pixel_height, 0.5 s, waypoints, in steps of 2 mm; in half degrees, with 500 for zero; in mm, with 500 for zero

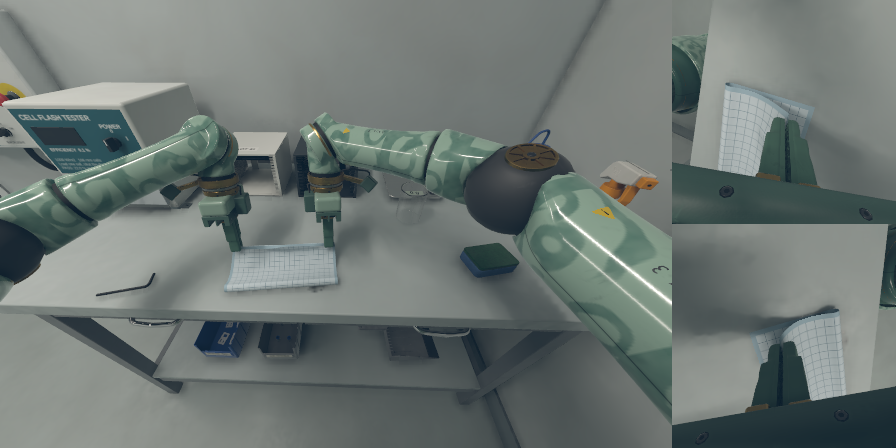R -16 348 357, 2 98 -22, 9 -22 -97, 2. L -218 349 345, 2 97 -23, -8 23 97, 2. Camera 1303, 0 64 77, 100 0 0

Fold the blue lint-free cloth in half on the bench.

R326241462497500500501 L242244462498500499499
